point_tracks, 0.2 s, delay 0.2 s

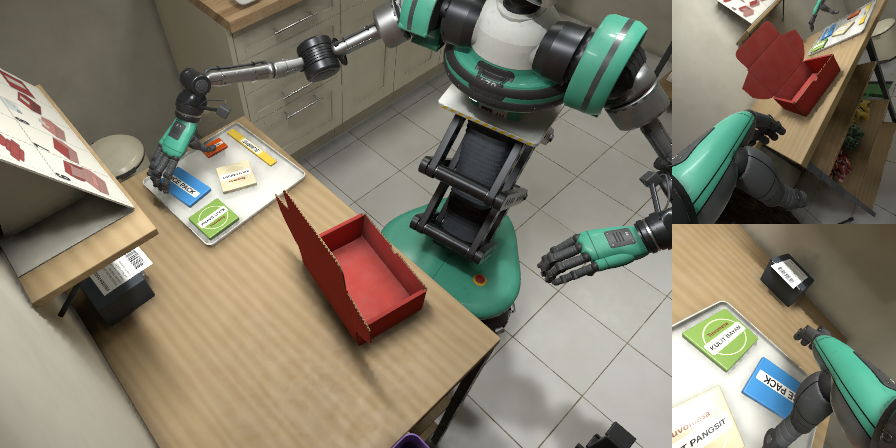R -360 -130 1222, 5 61 79, -58 66 -47, 96, tips 15 -36 106, 21 130 107, 4 130 108, -13 130 105, -31 125 83. L 434 83 921, -22 60 76, 97 10 21, 83, tips 15 2 124, 21 -96 126, 4 -95 126, -12 -96 121, -28 -97 106. Base. Camera 1785, -3 -60 -80
0: (175.1, 134.5, 1.127)
1: (206.4, 156.7, 1.249)
2: (172.7, 185.4, 1.195)
3: (0.015, -0.036, 0.106)
4: (0.021, 0.130, 0.107)
5: (0.004, 0.130, 0.108)
6: (-0.013, 0.130, 0.105)
7: (-0.031, 0.125, 0.083)
10: (609.0, 229.1, 0.829)
11: (591.1, 269.5, 0.931)
12: (542.8, 265.0, 0.910)
13: (0.015, 0.002, 0.124)
14: (0.021, -0.096, 0.126)
15: (0.004, -0.095, 0.126)
16: (-0.012, -0.096, 0.121)
17: (-0.028, -0.097, 0.106)
base: (0.000, 0.000, 0.000)

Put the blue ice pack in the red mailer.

0: (163.2, 135.7, 1.134)
1: (196.0, 157.8, 1.256)
2: (160.1, 185.2, 1.204)
6: (-0.013, 0.131, 0.105)
7: (-0.031, 0.125, 0.084)
10: (609.1, 229.3, 0.829)
11: (591.3, 269.6, 0.931)
12: (542.9, 265.1, 0.910)
13: (0.015, 0.003, 0.124)
